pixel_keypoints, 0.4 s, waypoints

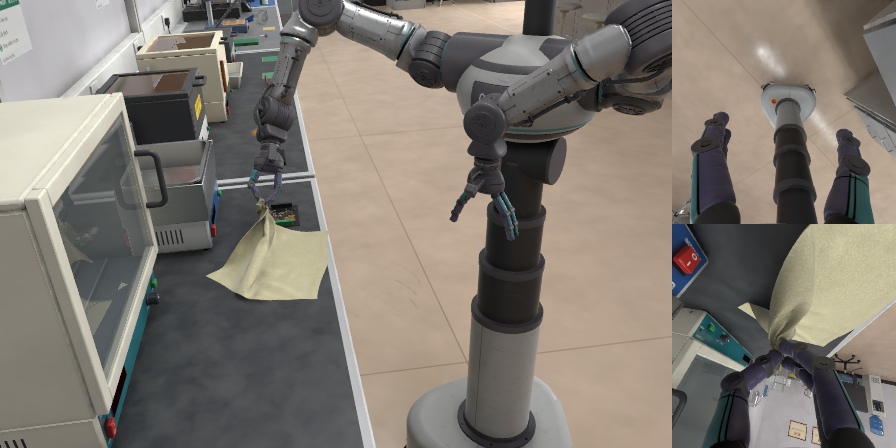R -134 -44 1101, -8 97 -22, 97 13 22, 0, tips 0 -7 96, 8 1 97, -8 2 96. L 231 0 922, 6 88 47, -78 -25 57, 83, tips 0 50 96, 8 -49 97, -8 -49 97. Camera 569, -6 -88 -47

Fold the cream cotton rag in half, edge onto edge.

R443380520431461503441465506t500511494i500491495m500492495
